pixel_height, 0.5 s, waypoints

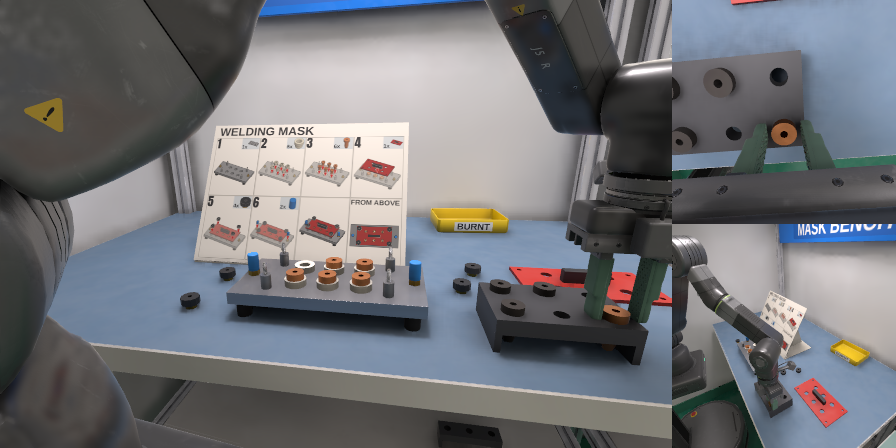R 317 207 353, 0 100 0, 98 0 -18, 35. Base. Camera 265, 0 28 96, 100 2 0

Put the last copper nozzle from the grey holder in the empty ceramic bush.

R615307058500500499465 B500500500
